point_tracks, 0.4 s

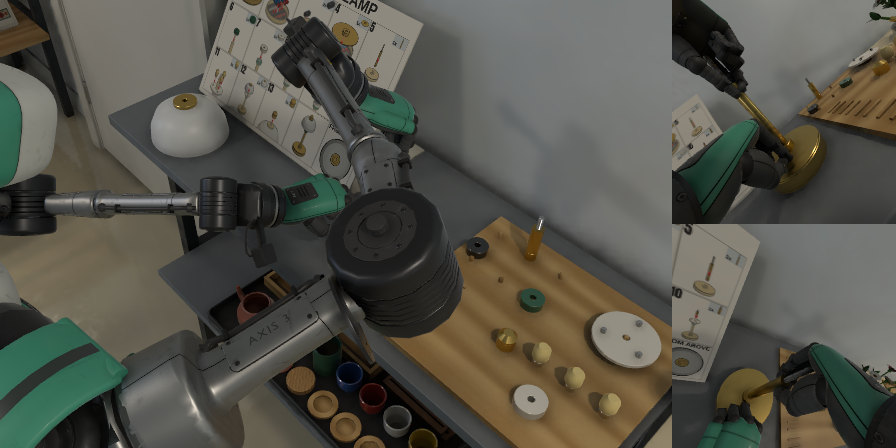R 61 -90 959, 1 71 70, 94 -24 23, 2, tips 16 39 123, 21 64 126, 5 48 122, -10 43 56, -22 42 51. L 23 14 1046, 47 47 75, -80 59 12, 0, tips 12 -51 118, 19 -55 127, 6 -44 69, -10 -42 61, -21 -40 56. Base. Camera 770, 1 -71 -71
0: (383.3, 83.1, 0.874)
1: (372.1, 159.1, 0.956)
2: (387.1, 155.6, 0.961)
3: (0.016, 0.039, 0.123)
4: (0.021, 0.064, 0.126)
5: (0.005, 0.048, 0.122)
6: (-0.010, 0.043, 0.056)
7: (-0.022, 0.042, 0.051)
10: (311.4, 191.7, 0.956)
11: (345.3, 236.1, 1.047)
12: (355.9, 228.3, 1.045)
13: (0.012, -0.051, 0.118)
14: (0.019, -0.055, 0.127)
15: (0.006, -0.044, 0.069)
16: (-0.010, -0.042, 0.061)
17: (-0.021, -0.040, 0.056)
base: (0.000, 0.000, 0.000)

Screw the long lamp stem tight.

0: (387.7, 81.5, 0.879)
1: (374.8, 157.9, 0.959)
2: (390.8, 153.3, 0.967)
3: (0.015, 0.037, 0.123)
4: (0.025, 0.064, 0.126)
5: (0.005, 0.050, 0.122)
10: (314.2, 200.3, 0.971)
11: (344.8, 244.9, 1.063)
12: (355.7, 237.2, 1.061)
13: (0.015, -0.046, 0.121)
14: (0.019, -0.043, 0.123)
15: (0.007, -0.044, 0.069)
16: (-0.010, -0.041, 0.061)
